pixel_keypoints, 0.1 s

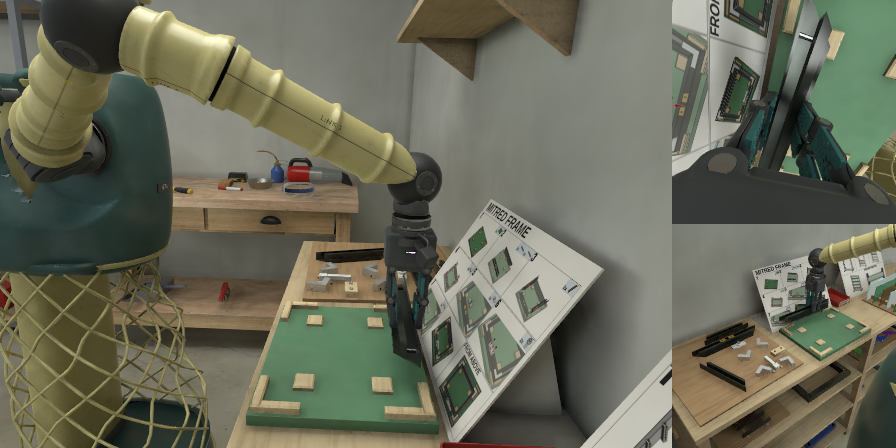R 119 152 751, -2 97 25, -100 -4 6, 29. Camera 1294, 3 -97 -25

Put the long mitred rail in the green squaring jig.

R573551476580652479556650476
